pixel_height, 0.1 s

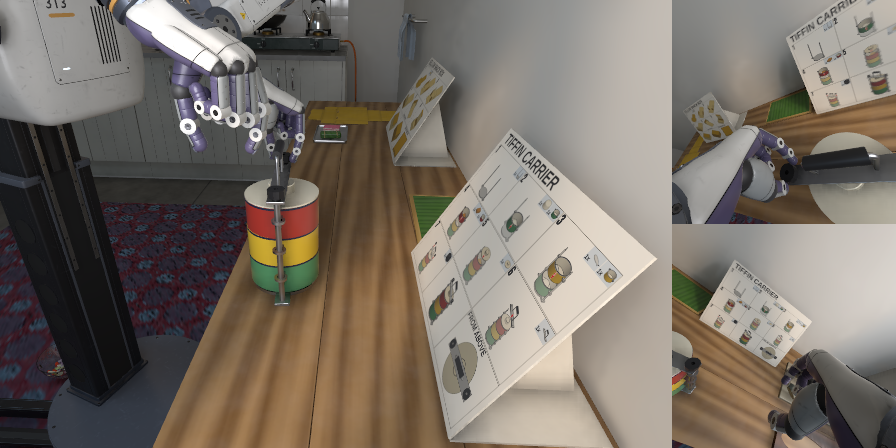R -115 140 449, 0 100 0, 99 0 -12, 25, tips 15 19 124, 15 75 125, 6 44 74, -10 40 66, -21 39 60. L -91 259 758, 0 100 0, -90 0 -43, 5, tips 0 -32 125, 30 -58 126, 7 -45 70, -10 -42 61, -21 -41 56. Base. Camera 473, 0 47 88, 100 -1 0

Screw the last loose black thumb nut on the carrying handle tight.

R225139332500500500499t500500500i501500500m500500500r500500500l501500500 L283152213500500500505t502505500i498495499m500500499r500500500l500500500
